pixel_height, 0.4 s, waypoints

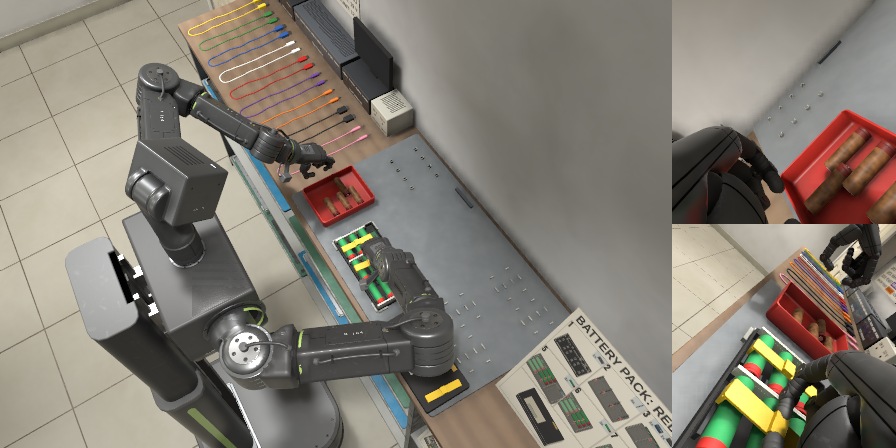R -3 1336 703, -2 99 11, -39 -11 92, 5, tips 18 26 90, 19 49 91, 6 38 53, -9 36 47, -18 35 42. L -135 1269 937, 10 99 4, -92 10 -39, 13, tips 14 -21 90, 14 -57 92, 5 -36 62, -9 -34 55, -18 -32 50. Base. Camera 1370, -6 85 52, 100 7 0

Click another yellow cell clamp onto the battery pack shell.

R372262023500500500495t501511495i499489493m500499501r500500500l501499501 L319173101500500500499t500499500i500501500m500500500l500500500 B500500500
